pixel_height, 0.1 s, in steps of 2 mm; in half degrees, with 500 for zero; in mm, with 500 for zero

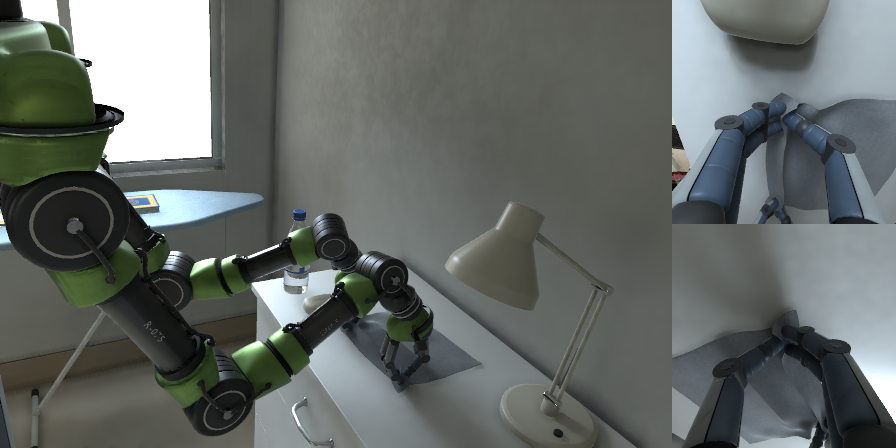R 182 662 842, -1 100 -1, -98 -1 -22, 0, tips 0 -8 145, 12 5 147, -12 7 146. L 82 662 1014, -1 100 0, 87 1 49, 0, tips 0 8 145, 12 -6 146, -12 -7 146. Camera 1633, 3 39 92, 100 -8 0

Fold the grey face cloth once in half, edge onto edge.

R402359502500500500500t500508497i500493497m500495498 L350309502t500493497i500506498m500506498
